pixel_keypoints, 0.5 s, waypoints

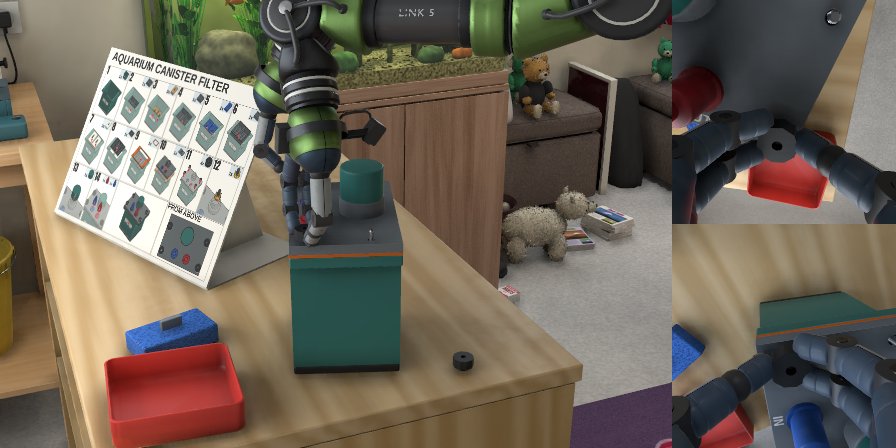R -45 -66 1311, 13 93 34, 99 -13 -4, 12, tips 0 -14 142, 12 14 144, -12 17 145. L -32 5 1147, -6 87 49, 31 49 -82, 14, tips 0 14 143, 12 -15 145, -12 -18 146. Base. Camera 672, -2 -92 -40

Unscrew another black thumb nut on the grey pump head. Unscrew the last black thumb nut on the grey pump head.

R455289502454424503480422496t500496500i500503500m500503500 L471366499470520498470495503t500503500i500497500m500497500
